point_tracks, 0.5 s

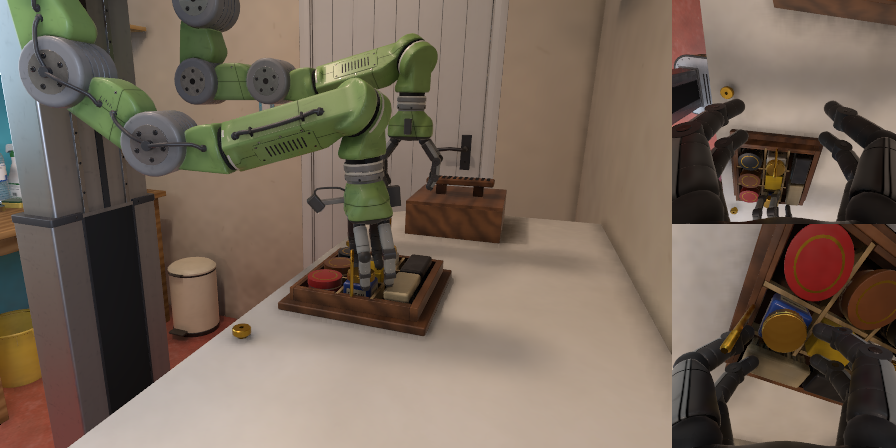R 58 76 754, 10 96 27, -11 -26 96, 58, tips 19 -37 147, 18 37 147, -18 37 146, -18 -37 146. L 156 -92 1014, 0 96 27, 96 8 -27, 79, tips 19 48 146, 18 -48 147, -18 -48 147, -18 48 146. Base. Camera 333, 0 -97 -26
0: (365.1, 197.6, 0.722)
1: (376.0, 279.2, 0.717)
2: (367.0, 261.9, 0.792)
3: (0.019, -0.037, 0.147)
4: (0.018, 0.037, 0.147)
5: (-0.018, 0.037, 0.146)
6: (-0.018, -0.037, 0.146)
10: (409.7, 123.7, 0.982)
11: (430.5, 181.5, 1.000)
12: (384.5, 179.2, 1.027)
13: (0.019, 0.048, 0.146)
14: (0.018, -0.048, 0.147)
15: (-0.018, -0.048, 0.147)
16: (-0.018, 0.048, 0.146)
base: (0.000, 0.000, 0.000)

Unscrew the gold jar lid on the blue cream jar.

0: (364.4, 198.7, 0.722)
1: (374.8, 279.1, 0.722)
2: (366.9, 263.9, 0.788)
3: (0.019, -0.032, 0.147)
4: (0.018, 0.032, 0.147)
5: (-0.018, 0.032, 0.146)
6: (-0.018, -0.032, 0.146)
10: (409.7, 123.6, 0.982)
11: (430.6, 181.4, 1.000)
12: (384.4, 179.1, 1.027)
13: (0.019, 0.048, 0.147)
14: (0.018, -0.047, 0.147)
15: (-0.018, -0.047, 0.147)
